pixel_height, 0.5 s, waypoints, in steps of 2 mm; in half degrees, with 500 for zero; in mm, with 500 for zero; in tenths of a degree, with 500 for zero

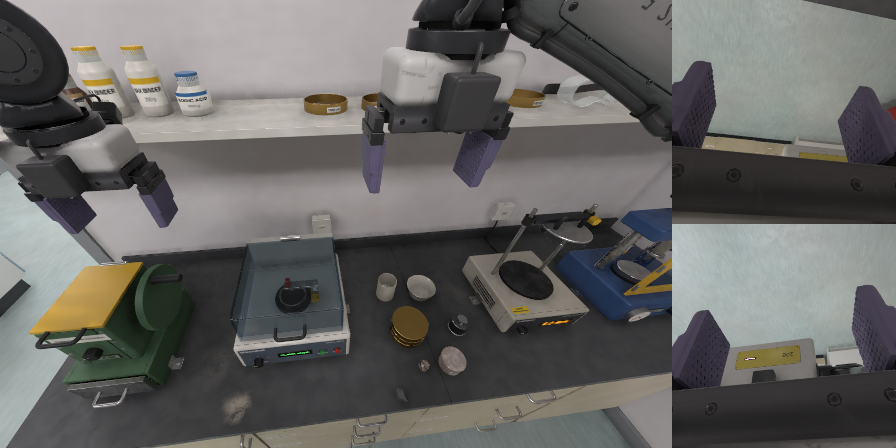R 89 123 228, 0 100 0, 99 0 11, 94. L -273 192 244, 0 100 0, 99 0 11, 94. Base. Camera 1738, 0 65 76, 100 0 0

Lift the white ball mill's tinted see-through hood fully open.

R420171808500500500500 L121214773500500500500 B601500499
